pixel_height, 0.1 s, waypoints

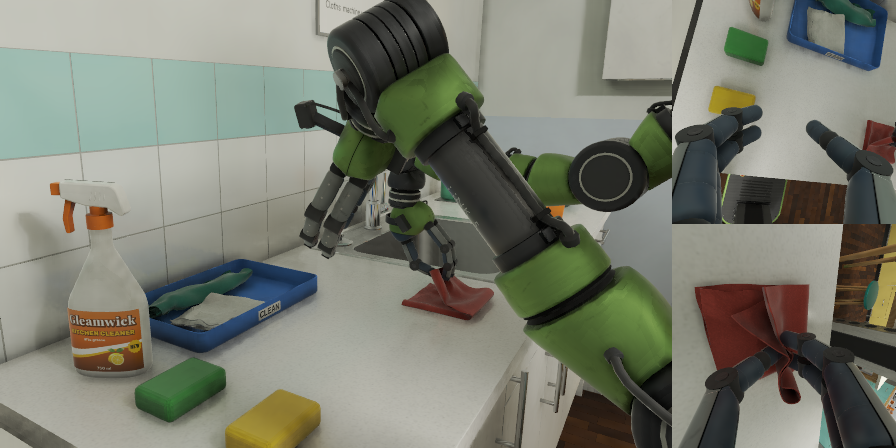R 203 322 951, 53 80 -29, 70 -61 -37, 0, tips 0 -8 146, 12 5 148, -12 4 147. L -2 149 590, -32 88 35, 41 -21 89, 44, tips 0 31 145, 12 -30 147, -12 -30 147. Base. Camera 381, 0 24 97, 100 -1 0

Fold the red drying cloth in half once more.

R439272054500500501501t500513494i500488495m500489495 L332228231500500499501t500500500i500500500m500500500 B500499500
